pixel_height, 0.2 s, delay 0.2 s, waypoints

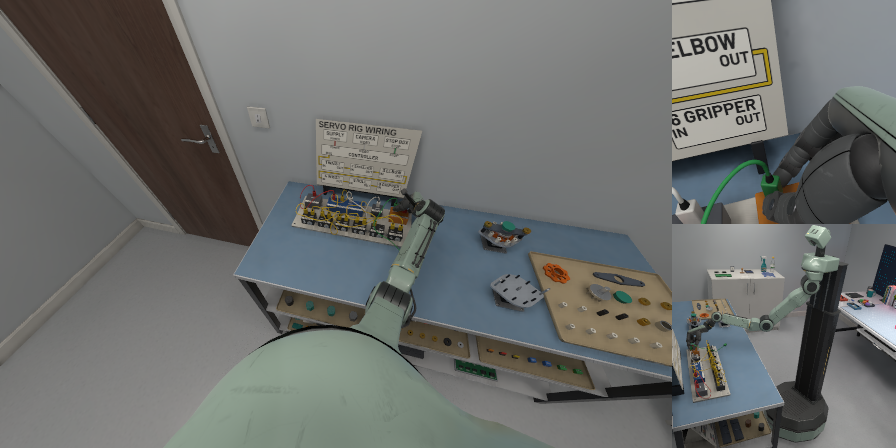R 273 704 695, -47 78 42, 69 2 73, 1, tips 20 41 149, 22 69 150, 8 54 78, -13 51 69. Base. Head -8 50. Camera 777, 0 76 65, 100 0 0

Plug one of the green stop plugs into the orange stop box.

R397204083501494507499t501504500i500496499m500499505r500498505 E501500
